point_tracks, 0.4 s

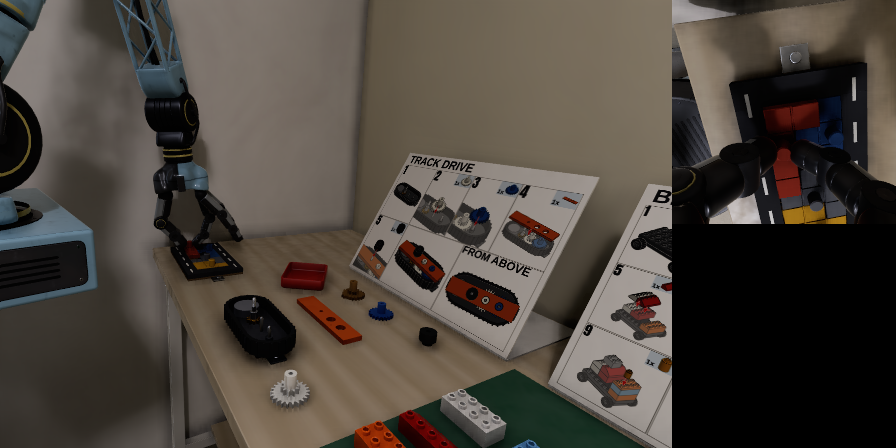R -336 32 924, 2 96 29, 94 -12 32, 9, tips 0 -17 176, 30 105 171, 0 15 179, -30 106 171. Camera 316, 6 -97 -24
0: (181.4, 185.5, 0.890)
1: (181.6, 237.8, 0.920)
2: (194.8, 236.2, 0.929)
3: (0.000, -0.017, 0.176)
4: (0.030, 0.105, 0.171)
5: (0.000, 0.015, 0.179)
6: (-0.030, 0.106, 0.171)

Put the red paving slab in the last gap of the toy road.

0: (181.4, 186.5, 0.890)
1: (183.7, 238.5, 0.921)
2: (192.9, 237.4, 0.928)
3: (0.000, -0.013, 0.175)
5: (0.000, 0.007, 0.176)
